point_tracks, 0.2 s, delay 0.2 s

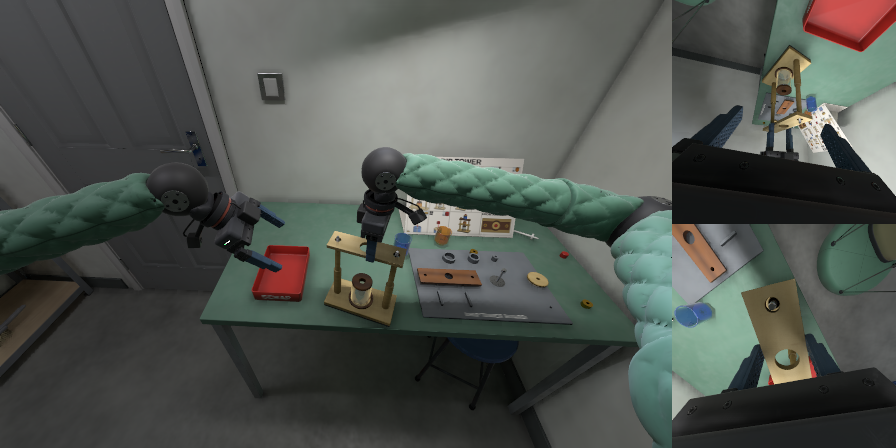R 93 58 629, 0 77 64, -36 60 -72, 57. L -128 41 554, 64 47 61, -9 -74 66, 109. Base. Camera 689, 0 -77 -64
0: (378.3, 206.9, 0.552)
1: (376.8, 236.7, 0.656)
2: (368.9, 257.6, 0.601)
10: (225.6, 214.7, 0.480)
11: (277.5, 220.0, 0.597)
12: (273.4, 267.8, 0.511)
base: (0.000, 0.000, 0.000)

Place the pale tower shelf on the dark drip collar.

0: (378.7, 209.5, 0.555)
1: (376.3, 239.6, 0.657)
2: (369.4, 258.0, 0.608)
10: (225.8, 214.7, 0.480)
11: (277.6, 220.0, 0.596)
12: (273.5, 267.8, 0.511)
